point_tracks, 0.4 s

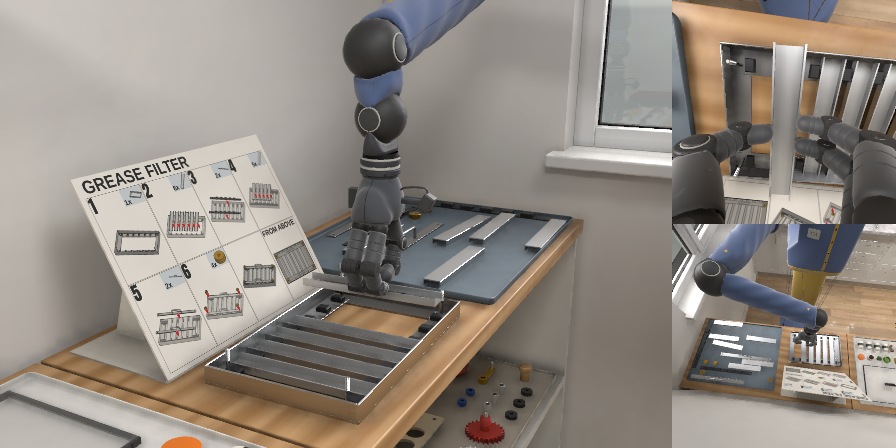R 67 96 1176, 1 96 28, -44 25 -86, 26, tips 0 -24 159, 15 24 160, -15 24 160. Base. Camera 488, -1 -96 -28
0: (378.8, 210.5, 1.142)
1: (383.7, 280.4, 1.196)
2: (372.0, 290.1, 1.156)
3: (0.000, -0.024, 0.159)
4: (0.015, 0.024, 0.160)
5: (-0.015, 0.024, 0.160)
base: (0.000, 0.000, 0.000)

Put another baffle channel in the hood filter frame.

0: (377.2, 226.8, 1.133)
1: (380.8, 298.3, 1.179)
2: (372.4, 305.2, 1.153)
3: (0.000, -0.010, 0.151)
4: (0.015, 0.013, 0.155)
5: (-0.015, 0.013, 0.155)
